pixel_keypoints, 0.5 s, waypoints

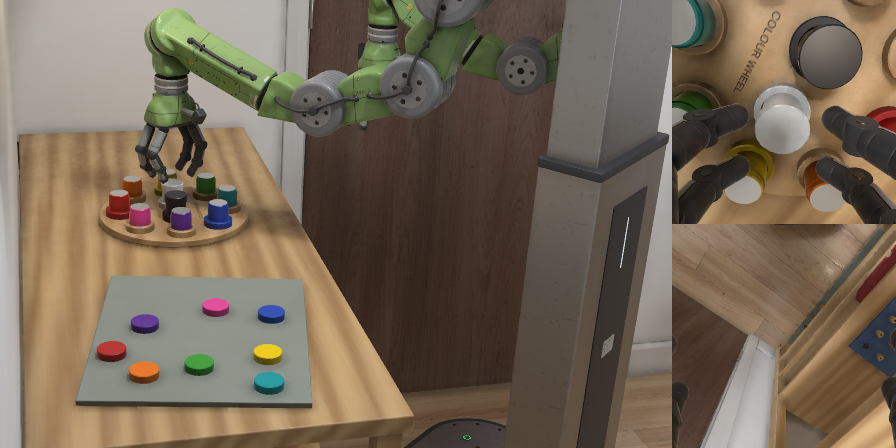R 84 -222 2256, -5 92 39, -60 28 -75, 126, tips 18 -74 147, 18 74 147, -18 74 147, -18 -74 147. L -301 -99 2053, -5 92 39, -72 24 -65, 44, tips 19 30 146, 18 -30 146, -18 -30 146, -18 30 146. Base. Camera 802, 5 -92 -39

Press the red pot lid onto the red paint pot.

R544247500560323500519346500 L329338456317442456341431457t499499500i500500500m500500500r500500500 B500500499
